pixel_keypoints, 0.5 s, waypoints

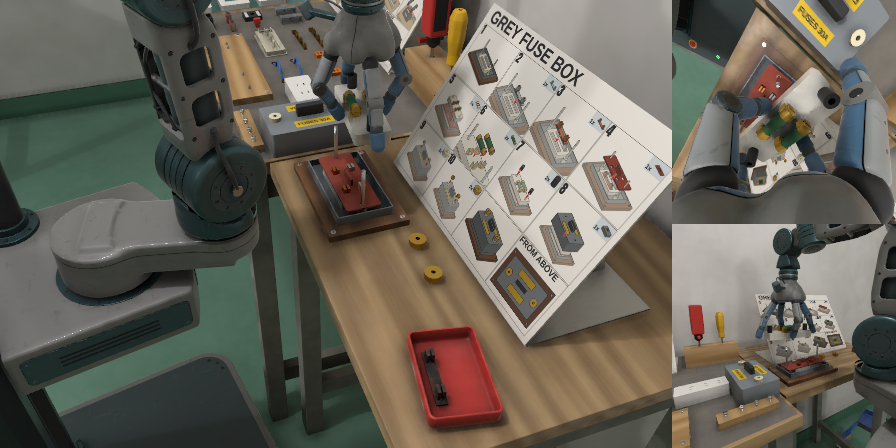R 39 -180 967, 1 75 66, 98 -15 15, 50, tips 0 -34 157, 98 0 156, 0 35 157, -98 0 156. Base. Camera 633, 0 -76 -65

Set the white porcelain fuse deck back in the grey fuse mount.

R513248472495363472530354475t500517493i500500500m500474488r500500500 B500500500
